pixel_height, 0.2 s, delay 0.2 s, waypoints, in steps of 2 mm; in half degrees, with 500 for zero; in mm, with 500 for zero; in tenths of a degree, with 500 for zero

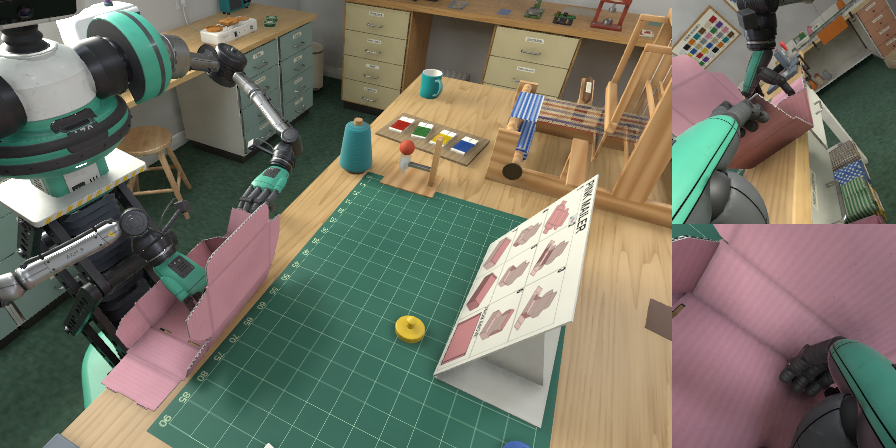R -257 718 592, 0 100 0, 89 0 -45, 61, tips 15 11 124, 20 88 125, 4 86 125, -12 89 121, -28 90 109. L -180 702 862, -17 88 -44, 32 47 82, 96, tips 15 36 106, 21 -129 107, 4 -130 108, -13 -131 105, -31 -125 83. Base. Camera 1615, 2 64 77, 100 -3 0

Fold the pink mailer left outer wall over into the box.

R201308442501500503504t499497500i501500500m500501501r500500500l500501500 L255215469508501497500t500500499i500499500m500499499r500500500l499500500 B500500500
